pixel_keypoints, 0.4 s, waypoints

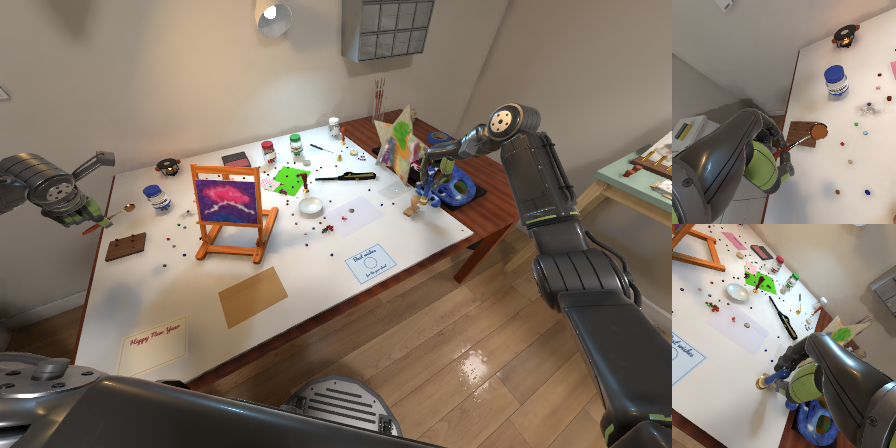R 263 -118 624, 0 66 75, -61 -60 52, 7, tips 15 35 124, 24 57 125, 6 56 126, -10 43 56, -22 42 51. L -585 1 569, 2 64 77, 88 36 -32, 0, tips 18 -35 106, 19 -53 108, 6 -45 63, -10 -43 56, -22 -42 51. Base. Head 10 48. Camera 592, 0 -67 -74

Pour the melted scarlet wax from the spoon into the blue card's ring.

R608375502595438505590433498t501512496i499492497m500496498r500499500l501499501 L226445503273501502268497502t501495498i501504497m500501501r501501500l500500500 B500500500 E500500
